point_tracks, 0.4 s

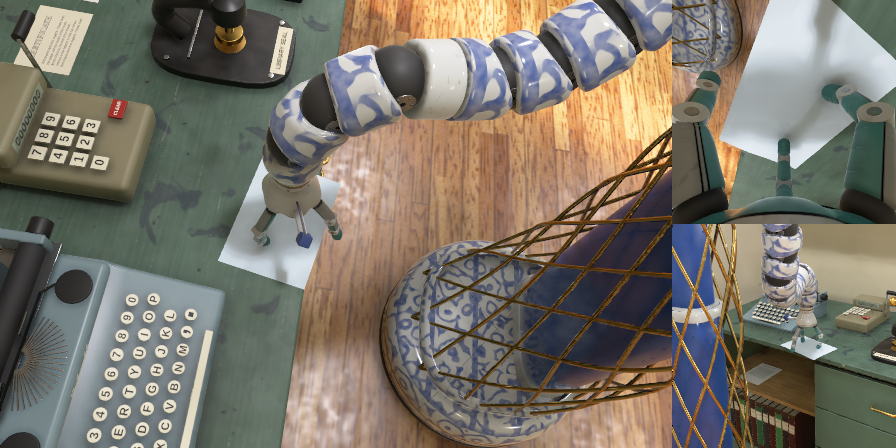R -77 -8 956, -9 42 90, -95 -30 4, 111, tips 0 -82 147, 47 27 146, -46 27 148. Camera 1664, 12 -41 -90
0: (290.9, 183.5, 0.848)
1: (326.4, 229.6, 0.953)
2: (252.2, 206.5, 0.958)
3: (0.000, -0.082, 0.147)
4: (0.047, 0.027, 0.146)
5: (-0.046, 0.027, 0.148)

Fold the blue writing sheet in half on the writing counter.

0: (293.2, 184.9, 0.852)
1: (330.0, 229.8, 0.958)
2: (254.4, 208.7, 0.963)
4: (0.047, 0.028, 0.147)
5: (-0.049, 0.028, 0.146)
